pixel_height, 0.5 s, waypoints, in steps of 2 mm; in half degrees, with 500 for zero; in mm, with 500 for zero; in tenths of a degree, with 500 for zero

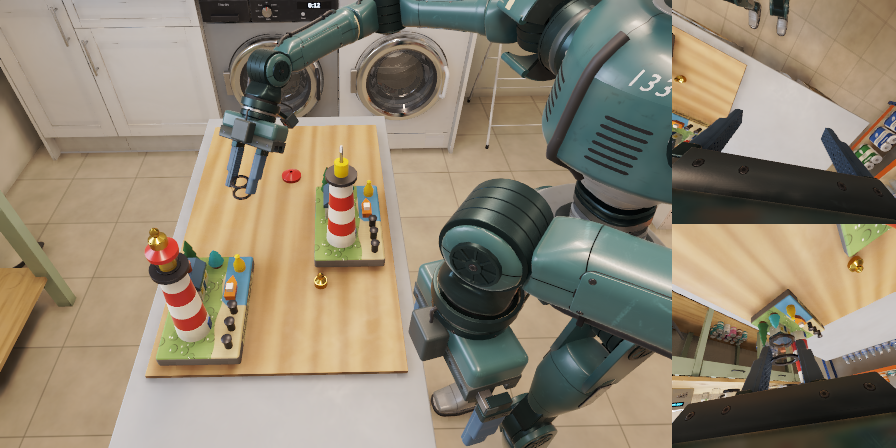R -177 559 642, -28 79 -54, 89 0 -46, 34. L 108 446 218, 0 100 0, 27 0 -96, 110. Base. Camera 1595, -1 72 69, 100 1 0

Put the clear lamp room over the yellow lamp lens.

R334127575500457499467 L446373574 B500500500
